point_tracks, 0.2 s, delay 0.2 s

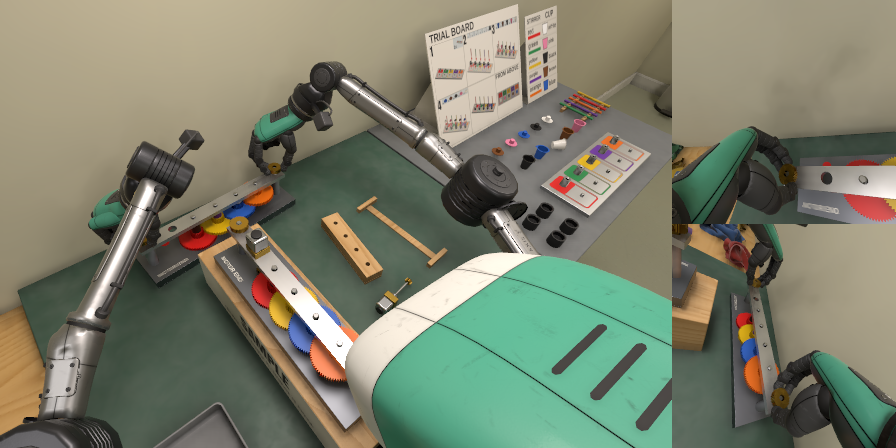R -130 -122 792, -8 65 75, -99 3 -14, 19, tips 14 29 124, 25 62 126, 6 64 125, -10 43 56, -22 42 51. L -335 23 645, -8 65 75, 96 25 -11, 20, tips 14 -29 124, 23 -64 125, 6 -62 125, -10 -43 56, -22 -42 51. Base. Camera 621, 8 -66 -75
0: (271.0, 116.2, 0.702)
1: (282.8, 165.4, 0.795)
2: (264.2, 165.6, 0.789)
3: (0.014, 0.029, 0.124)
4: (0.025, 0.062, 0.126)
5: (0.006, 0.064, 0.125)
6: (-0.010, 0.043, 0.056)
7: (-0.022, 0.042, 0.051)
10: (115.4, 185.4, 0.555)
11: (150.8, 239.1, 0.643)
12: (130.0, 233.3, 0.647)
13: (0.014, -0.029, 0.124)
14: (0.023, -0.064, 0.125)
15: (0.006, -0.062, 0.125)
16: (-0.010, -0.043, 0.056)
17: (-0.022, -0.042, 0.051)
base: (0.000, 0.000, 0.000)

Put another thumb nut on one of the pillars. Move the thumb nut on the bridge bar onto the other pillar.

0: (270.8, 117.0, 0.703)
1: (279.4, 166.5, 0.794)
2: (267.9, 166.1, 0.792)
3: (0.018, 0.046, 0.119)
4: (0.023, 0.051, 0.123)
5: (0.006, 0.056, 0.122)
7: (-0.021, 0.042, 0.051)
10: (117.0, 187.4, 0.558)
11: (147.7, 239.9, 0.646)
12: (135.7, 235.3, 0.650)
13: (0.017, -0.046, 0.119)
14: (0.022, -0.056, 0.123)
15: (0.006, -0.055, 0.122)
16: (-0.011, -0.043, 0.055)
17: (-0.021, -0.041, 0.052)
